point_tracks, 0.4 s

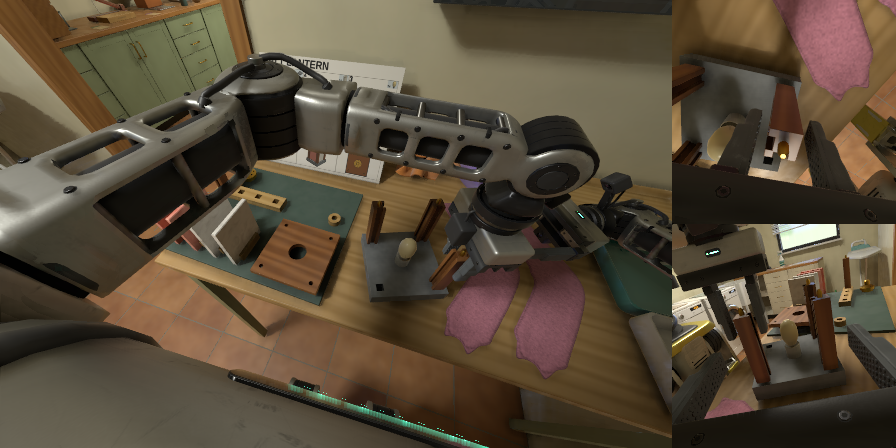R 326 3 413, -100 4 -2, -4 -79 62, 110. L 205 64 382, 1 61 79, 4 79 -61, 40. Base. Head 14 52. Camera 469, 0 -62 -79
0: (574.9, 222.0, 0.416)
1: (532.0, 255.3, 0.373)
2: (494.5, 199.1, 0.454)
10: (493.2, 215.6, 0.287)
11: (461.8, 277.1, 0.364)
12: (448.8, 245.5, 0.401)
base: (0.000, 0.000, 0.000)
head: (0.245, 0.906)

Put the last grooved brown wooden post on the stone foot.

0: (574.9, 222.0, 0.416)
1: (532.0, 255.3, 0.373)
2: (494.4, 199.1, 0.454)
10: (515.8, 189.7, 0.251)
11: (475.5, 264.1, 0.327)
12: (459.7, 230.6, 0.364)
